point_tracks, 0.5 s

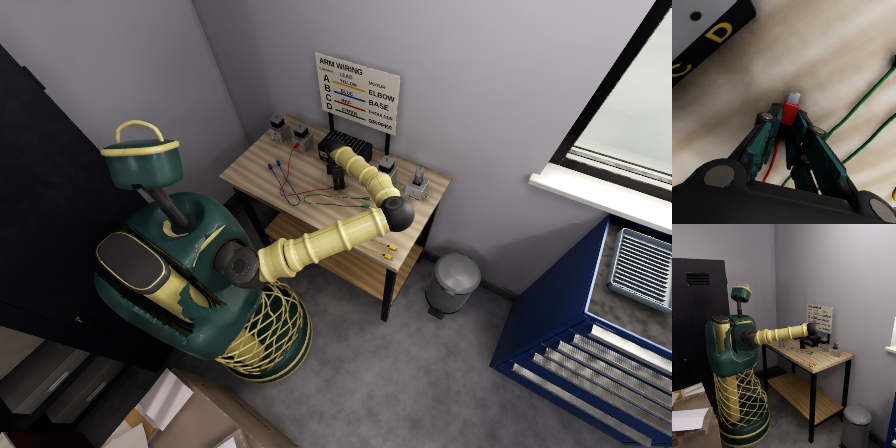R 15 -191 1547, 8 55 83, 11 82 -56, 17. Base. Camera 1201, -8 -55 -83
0: (336.3, 166.2, 1.447)
1: (337.7, 180.7, 1.557)
2: (338.5, 186.4, 1.536)
base: (0.000, 0.000, 0.000)

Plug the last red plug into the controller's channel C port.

0: (335.5, 160.1, 1.419)
1: (337.0, 176.7, 1.524)
2: (338.0, 179.7, 1.513)
